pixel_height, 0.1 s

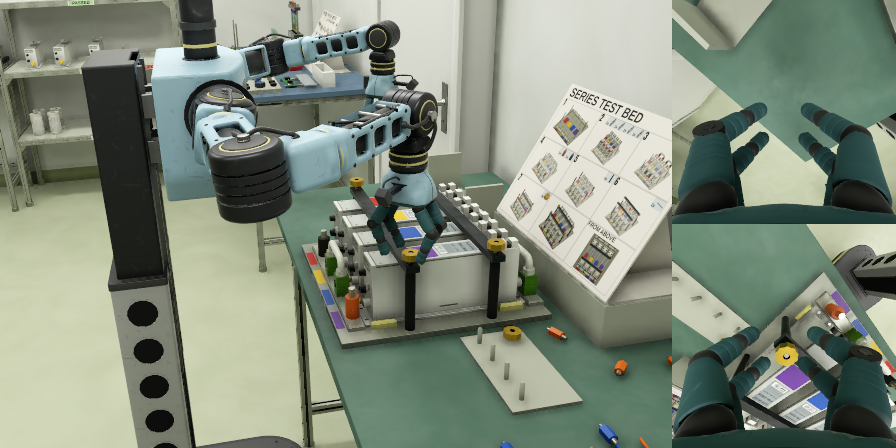R 100 470 1017, 0 100 0, -85 0 53, 48, tips 19 -32 131, 19 31 131, -19 23 130, -19 -23 131. L 100 448 1681, -2 100 2, -50 1 -86, 33, tips 19 25 131, 19 -25 131, -19 -25 132, -19 25 131. Base. Camera 645, -1 39 92, 100 3 0

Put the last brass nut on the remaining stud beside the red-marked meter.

R435239189500485500498t500500500i500499500m500507501r500494500 L381126197500500500501t500500500i500500500m500499500r500500500 B500500500
